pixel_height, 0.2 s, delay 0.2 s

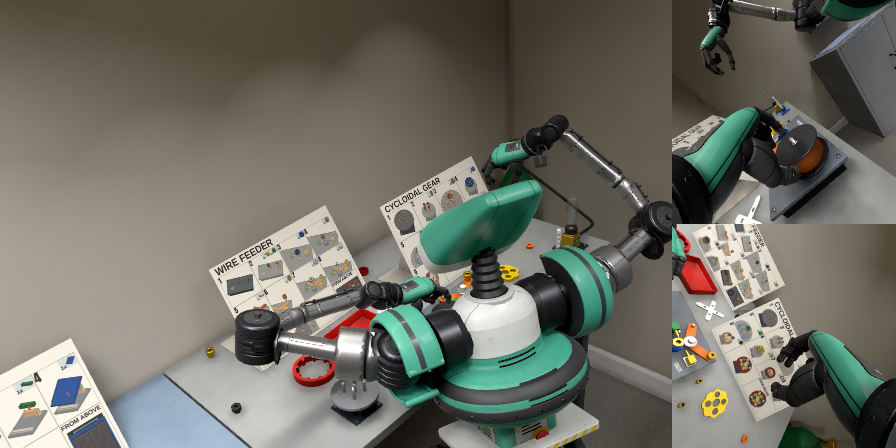R 345 833 1671, -6 95 32, -94 -16 30, 32, tips 15 23 124, 24 70 125, 6 70 125, -10 40 66, -22 39 60. L 134 1058 1439, 44 87 23, -76 50 -41, 38, tips 15 -10 124, 15 -83 125, 6 -44 74, -10 -40 66, -21 -39 59. Base. Camera 1169, -6 48 88, 99 12 0

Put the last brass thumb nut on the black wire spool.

R500182336500500500501t500499500m500500500r500500499l500499500 L436298144500500500499t500500500m500500500l500500499 B500500500
